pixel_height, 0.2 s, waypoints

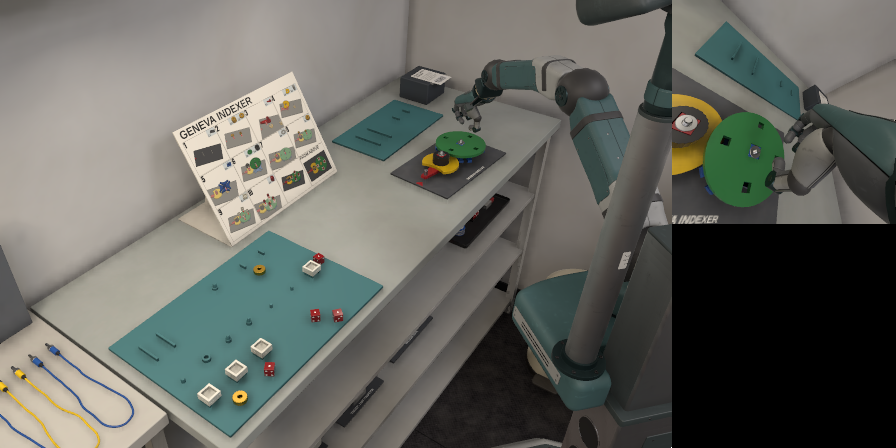R 367 864 1606, 15 99 7, -45 0 89, 16, tips 17 25 106, 17 68 108, 6 43 74. Base. Camera 960, 0 60 80, 100 1 0

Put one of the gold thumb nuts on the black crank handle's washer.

R470124100500502500501t500500500i500500500m499500499 B500500500
